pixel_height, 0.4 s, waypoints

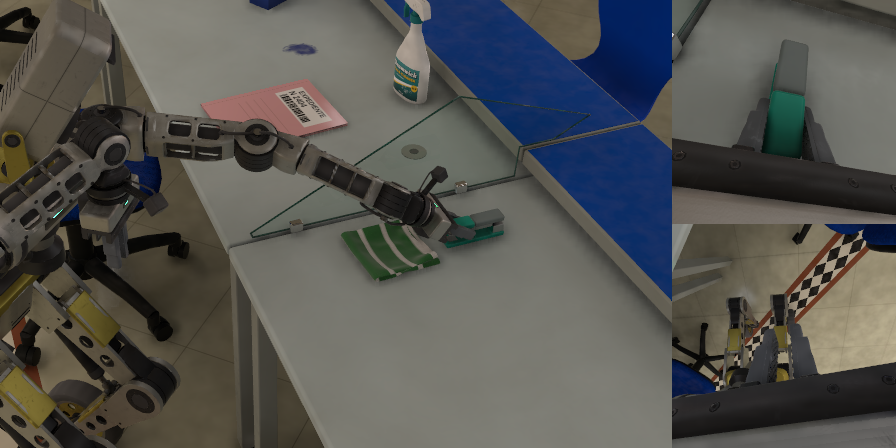R -299 1024 1162, 0 100 1, -23 1 -97, 15. L 312 1314 1605, 77 56 31, 37 0 -93, 32. Camera 1346, 2 63 77, 100 -4 0

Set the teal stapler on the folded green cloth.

L462219056500498500468
